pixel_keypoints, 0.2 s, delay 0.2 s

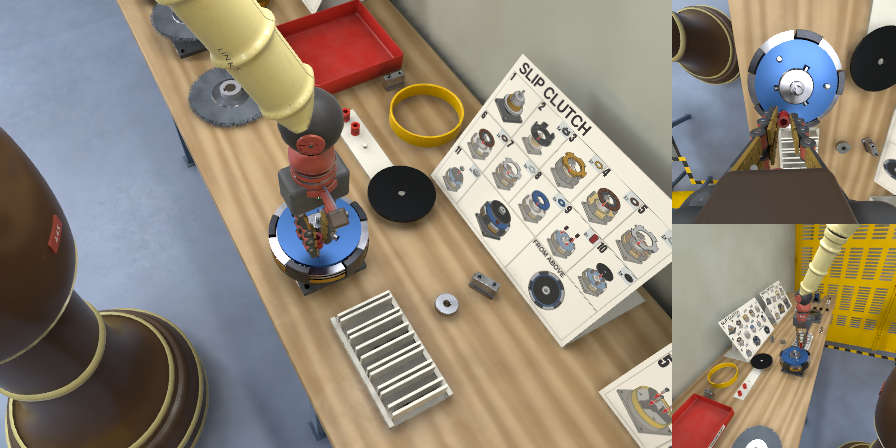R -30 22 948, 0 54 84, 89 -39 24, 18. Base. Camera 962, 0 -54 -84

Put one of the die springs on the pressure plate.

R477457503471525503489514502 B500500500
